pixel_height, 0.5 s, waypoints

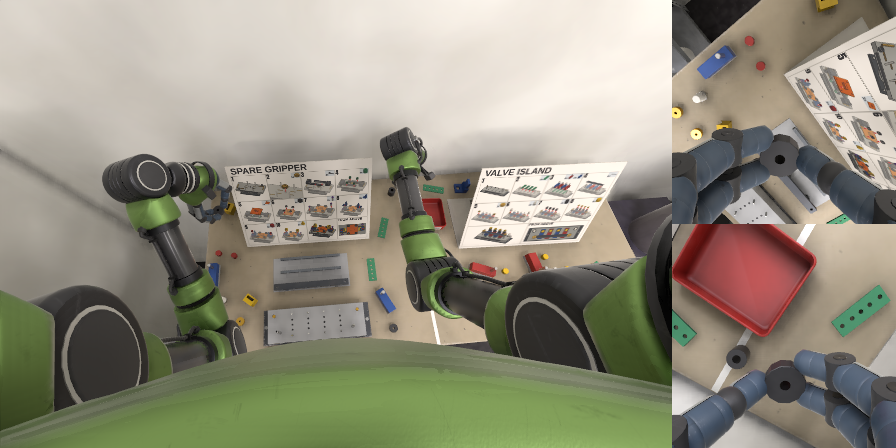R 226 818 488, 7 99 -10, -75 -1 -66, 15, tips 0 -18 145, 12 15 146, -12 14 146. L -286 643 316, 0 100 0, 60 0 80, 14, tips 0 16 145, 12 -15 147, -12 -15 146. Base. Head -4 67. Camera 965, 0 92 39, 100 0 0

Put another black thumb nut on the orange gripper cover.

R415175135512508508485t500515494i500486494m500486494 L217208322500500500486t500489496i500512495m500508497 B500500500
